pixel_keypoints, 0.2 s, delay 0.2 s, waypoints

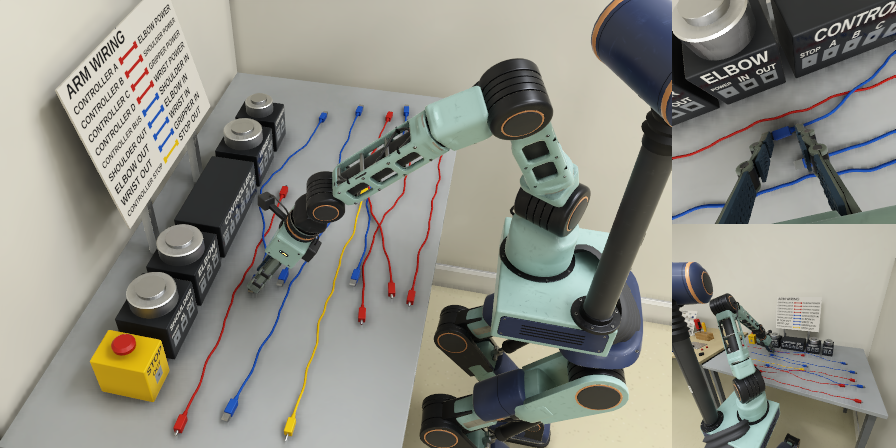R -147 101 1388, -46 52 71, 33 -64 69, 37. Base. Camera 1055, 0 -73 -68

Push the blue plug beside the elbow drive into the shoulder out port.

R450526497419588498431558498 B500500500
